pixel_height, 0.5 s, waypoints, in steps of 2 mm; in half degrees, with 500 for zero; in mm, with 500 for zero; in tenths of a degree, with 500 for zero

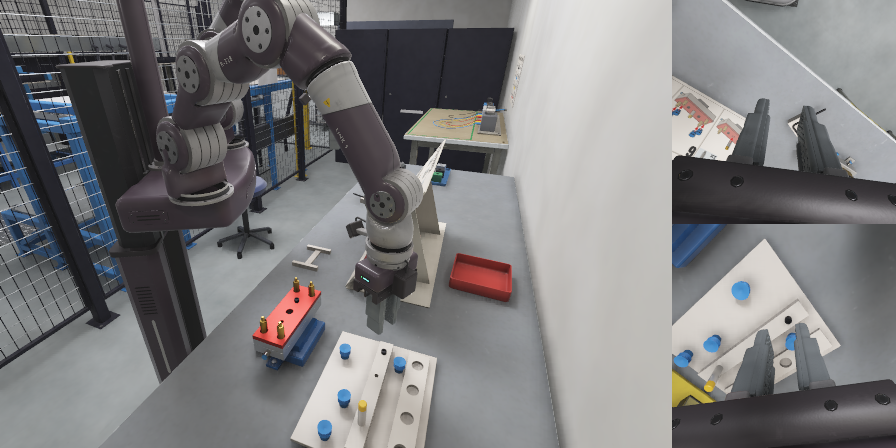R 78 406 431, -1 100 1, 74 0 67, 24. L -5 267 1034, 0 100 0, -9 0 100, 30. Base. Camera 1353, 0 47 89, 100 0 0

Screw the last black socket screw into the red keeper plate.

R386322471500488500500 L333143543 B500500500
